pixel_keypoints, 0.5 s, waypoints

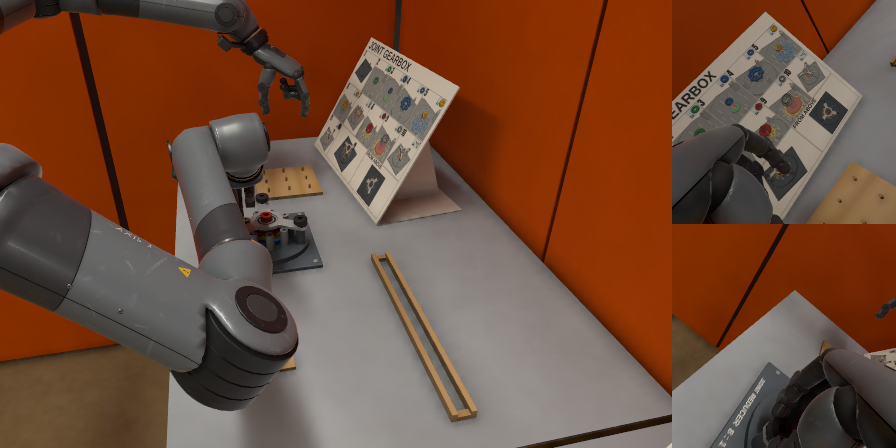R -176 0 935, -1 85 52, -25 -50 83, 15, tips 14 31 123, 25 62 124, 6 62 124, -13 40 60. L -109 -250 1173, 0 85 52, -100 -4 7, 45, tips 16 -4 124, 27 -88 125, 6 -44 75, -13 -41 67. Base. Camera 559, 0 -85 -52

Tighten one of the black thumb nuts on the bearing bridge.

R391404500397503506400494495t509536483i498480492m500482491r500501497 L446243501436326500463327500t500500500i500500500m500500500r500500500 B500500499
